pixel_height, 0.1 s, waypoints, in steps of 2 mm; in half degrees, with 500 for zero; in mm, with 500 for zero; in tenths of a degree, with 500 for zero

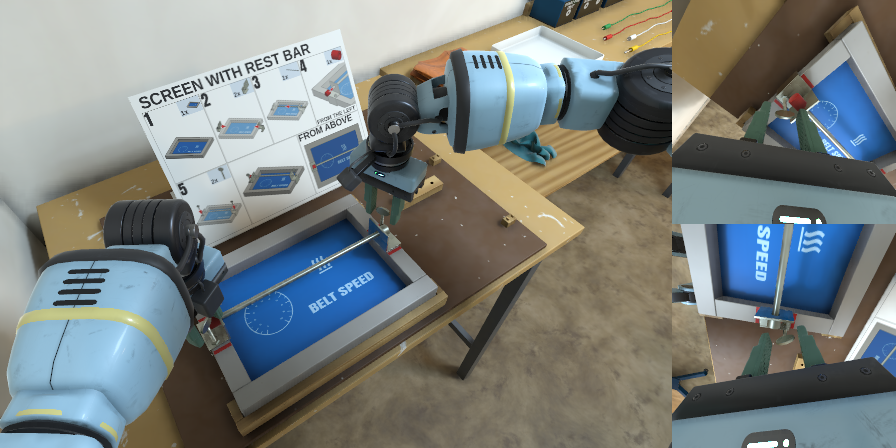R 73 547 484, 0 100 0, -83 0 56, 37. L -195 546 272, 0 100 0, 40 0 92, 37. Base. Camera 1532, -1 77 64, 100 2 0

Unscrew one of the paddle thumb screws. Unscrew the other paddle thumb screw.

R382210493501575501500 L204323493500575500500 B500500500
